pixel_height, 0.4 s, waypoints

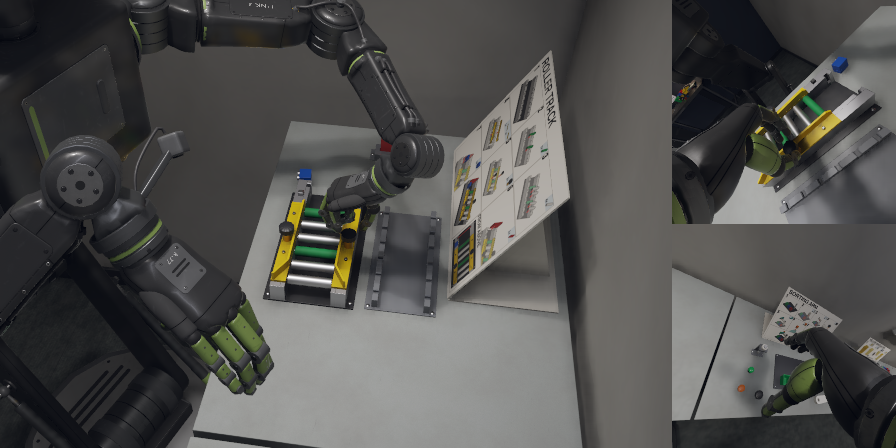R -119 618 459, 0 100 0, 89 0 -47, 96, tips 15 -12 123, 21 106 124, 4 106 125, -13 107 122, -28 104 102. L 35 897 923, -1 100 1, 95 1 -31, 27, tips 23 -27 124, 23 -70 126, 5 -66 125, -11 -43 56, -22 -42 51. Base. Camera 991, 1 70 72, 100 -1 0

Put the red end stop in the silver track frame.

R214342373 L366189108500449500511t493506501i500497500m501493500r500502508l501503506 B500500500
